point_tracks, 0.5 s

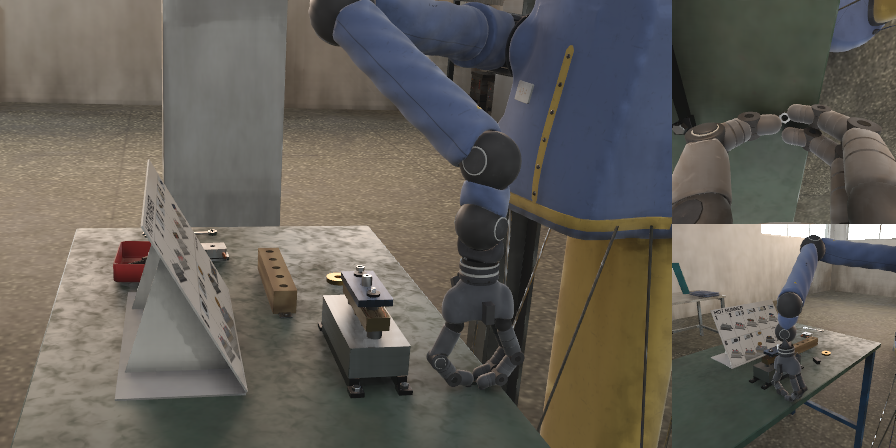R 219 252 1301, 1 95 30, 97 -8 21, 3, tips 0 -15 158, 15 13 161, -15 8 159. Base. Camera 604, 5 -96 -29
0: (476.4, 312.1, 1.266)
1: (466.7, 383.0, 1.299)
2: (480.4, 381.3, 1.304)
3: (0.000, -0.015, 0.158)
4: (0.015, 0.013, 0.161)
5: (-0.015, 0.008, 0.159)
base: (0.000, 0.000, 0.000)

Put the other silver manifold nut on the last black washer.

0: (477.3, 302.6, 1.262)
1: (468.5, 373.9, 1.295)
2: (480.4, 372.4, 1.299)
3: (0.000, -0.012, 0.157)
4: (0.015, 0.008, 0.159)
